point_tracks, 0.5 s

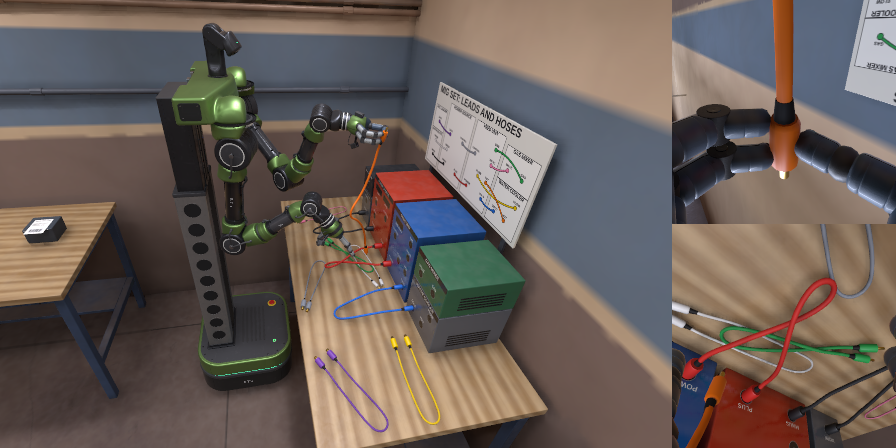R -2 92 1426, 11 64 76, -88 -30 38, 126, tips 0 -75 146, 12 74 146, -12 74 147. L 156 -277 1138, 70 49 -51, 70 -37 61, 11, tips 0 14 129, 12 -16 131, -12 -13 130. Base. Camera 1061, 4 -83 -56
0: (331.0, 227.3, 1.334)
1: (350.7, 252.2, 1.399)
2: (318.9, 240.2, 1.453)
3: (0.000, -0.075, 0.146)
4: (0.012, 0.074, 0.146)
5: (-0.012, 0.074, 0.147)
10: (356.3, 123.6, 1.199)
11: (386.9, 135.5, 1.147)
12: (380.8, 137.7, 1.128)
13: (0.000, 0.014, 0.129)
14: (0.012, -0.016, 0.131)
15: (-0.012, -0.013, 0.130)
base: (0.000, 0.000, 0.000)

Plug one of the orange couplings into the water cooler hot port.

0: (331.0, 227.3, 1.334)
1: (350.7, 252.1, 1.399)
2: (318.9, 240.2, 1.453)
4: (0.012, 0.074, 0.147)
10: (356.3, 123.5, 1.199)
11: (385.8, 135.8, 1.144)
12: (381.9, 137.2, 1.131)
13: (0.000, 0.006, 0.124)
14: (0.012, -0.008, 0.127)
15: (-0.012, -0.006, 0.127)
